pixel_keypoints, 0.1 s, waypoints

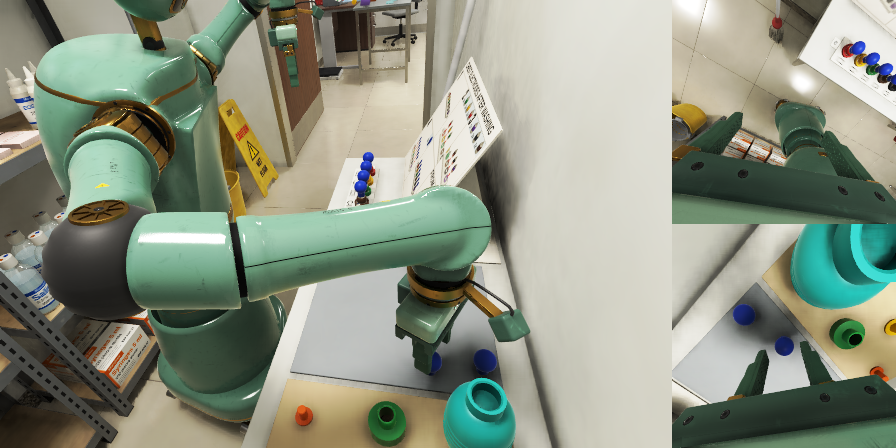R 130 166 467, 12 79 60, -63 53 -57, 45. L -110 -392 924, 11 79 61, 10 60 -79, 110. Camera 489, -11 -79 -61

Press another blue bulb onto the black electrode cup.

R599615542 L449201500
